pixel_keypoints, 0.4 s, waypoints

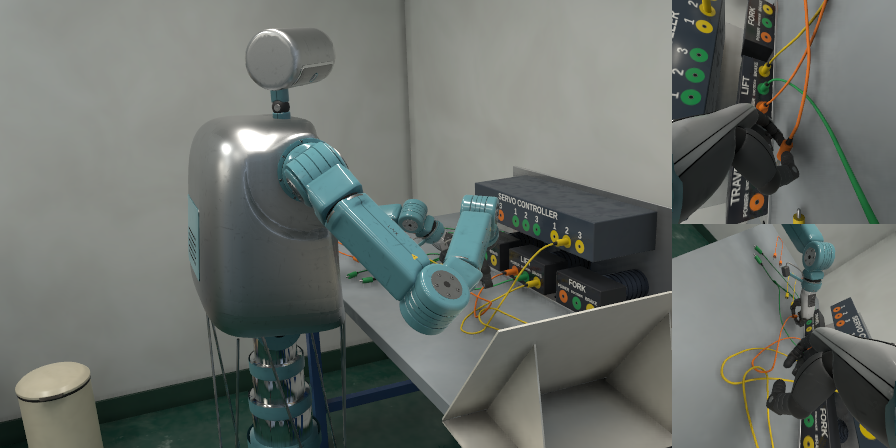R 327 133 1477, 31 92 25, -2 -26 97, 13, tips 17 27 107, 17 66 108, 6 44 74. L 341 131 1820, 26 70 66, -91 -4 40, 4, tips 18 -33 106, 19 -59 108, 7 -45 65. Base. Camera 653, -7 -96 -26

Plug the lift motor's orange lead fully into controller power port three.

R633514500649594498646584502t500500500i500501500m500500500 L614483490622529487628530487t501491496i501511494m500500498 B500500500
